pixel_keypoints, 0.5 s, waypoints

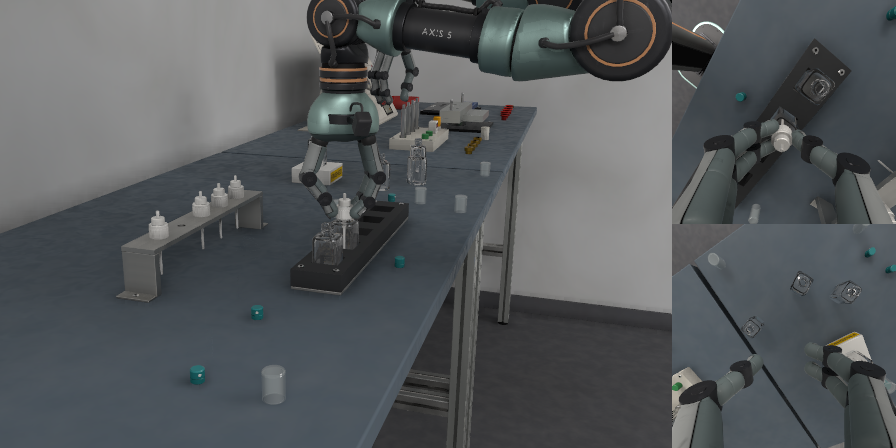R 118 -260 1431, 0 96 28, -70 20 -69, 45, tips 0 -32 145, 12 30 146, -12 30 147. L 9 -23 918, 0 96 28, -97 7 -24, 12, tips 0 15 145, 12 -13 146, -12 -14 147. Base. Camera 1164, 0 -96 -28

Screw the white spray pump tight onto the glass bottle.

R559215500568305501546309498t500500500i500499500m500500500 L506333502498471509513471495t500483492i500513495m500515493 B500500500
